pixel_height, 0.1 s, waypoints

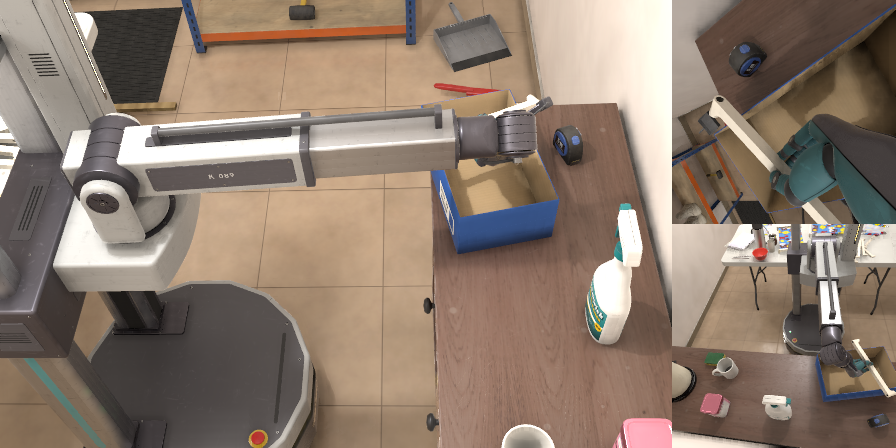R 189 1133 1107, -35 23 91, 26 95 -14, 10, tips 16 35 122, 21 61 122, 4 58 123, -12 55 119, -28 57 108. Camera 1278, -7 79 61, 100 9 0

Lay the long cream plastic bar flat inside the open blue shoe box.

R484123158467463480491t501520492i500490498m501494497r500498499l500501500
